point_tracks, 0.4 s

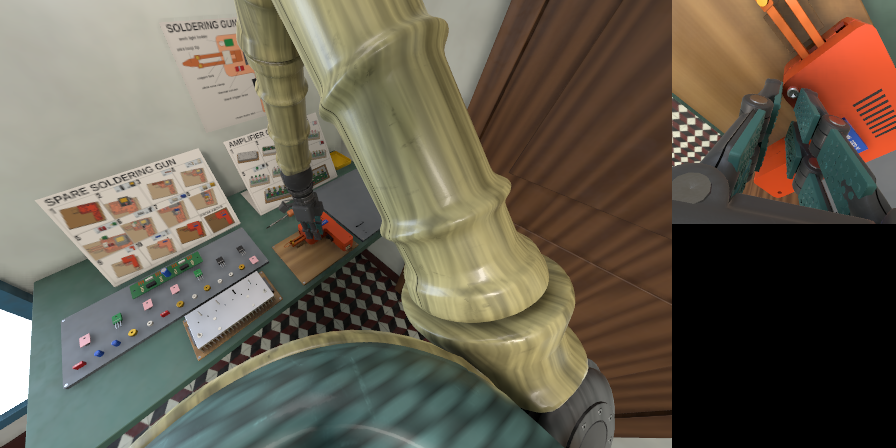R -74 29 770, 14 70 70, 26 -70 66, 16. Base. Head -27 47. Camera 1454, 0 -68 -73
0: (305.3, 204.7, 0.686)
1: (311.7, 235.1, 0.758)
2: (315.1, 227.6, 0.781)
base: (0.000, 0.000, 0.000)
head: (-0.463, 0.819)

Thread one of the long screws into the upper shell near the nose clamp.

0: (305.1, 205.0, 0.687)
1: (314.9, 233.1, 0.765)
2: (312.1, 225.8, 0.789)
head: (-0.460, 0.818)
